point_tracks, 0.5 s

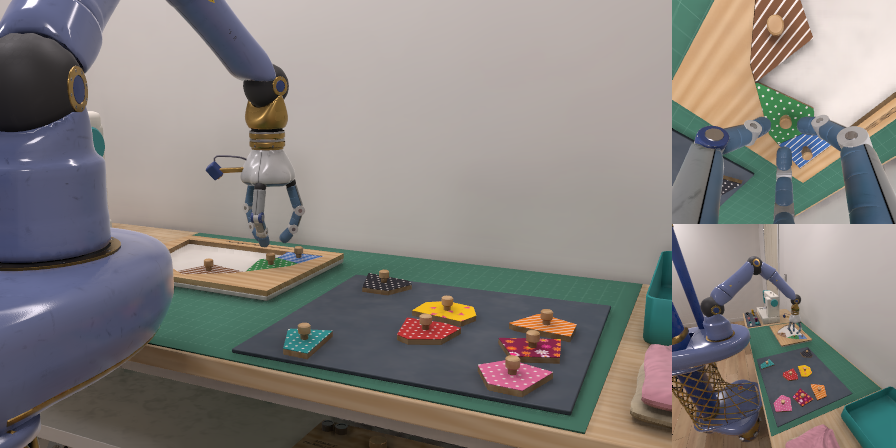R -114 19 1270, 0 98 21, 26 -21 94, 33, tips 0 -25 147, 21 12 147, -22 13 147. Base. Camera 346, -1 -98 -20
0: (266.8, 164.3, 1.244)
1: (263.0, 237.7, 1.244)
2: (273.6, 230.7, 1.295)
3: (0.000, -0.025, 0.147)
4: (0.021, 0.012, 0.147)
5: (-0.022, 0.013, 0.147)
base: (0.000, 0.000, 0.000)

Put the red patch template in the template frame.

0: (267.9, 160.8, 1.241)
1: (264.0, 234.4, 1.241)
2: (274.6, 227.6, 1.291)
4: (0.022, 0.012, 0.147)
5: (-0.021, 0.013, 0.147)
